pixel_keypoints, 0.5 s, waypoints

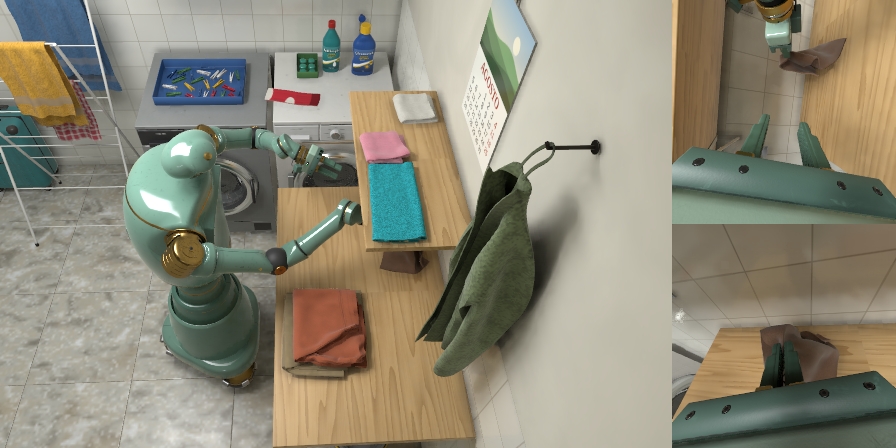R 204 -9 1791, 79 15 60, 29 77 -57, 4. L 1 -190 1840, 90 42 12, -34 50 80, 40. Base. Camera 2450, 3 -60 -80

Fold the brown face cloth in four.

R531485499555490498556495501 L470399501497428501502414500
